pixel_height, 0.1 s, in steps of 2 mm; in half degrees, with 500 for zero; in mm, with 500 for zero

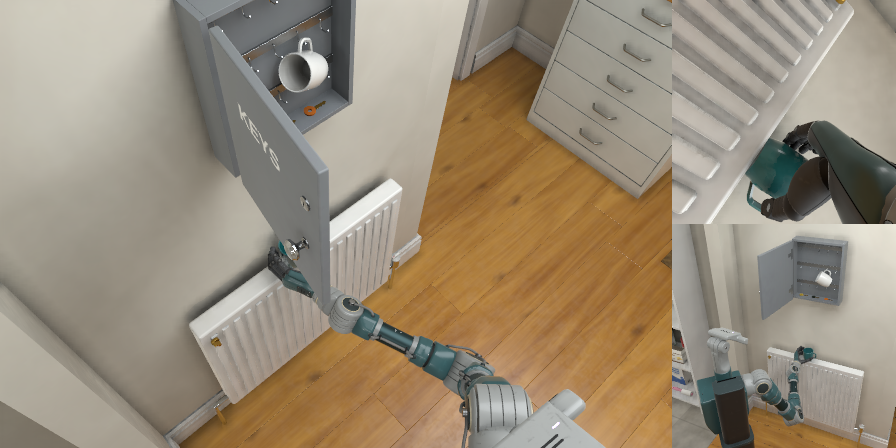R -107 1305 752, -15 0 99, -99 -1 -15, 79, tips 15 2 124, 20 93 125, 4 97 125, -13 98 121, -28 101 104. Camera 2089, 0 84 54, 100 0 0

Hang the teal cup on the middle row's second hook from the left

R293250392500500500489t500507500i501495500m500495500r500494500l500503498
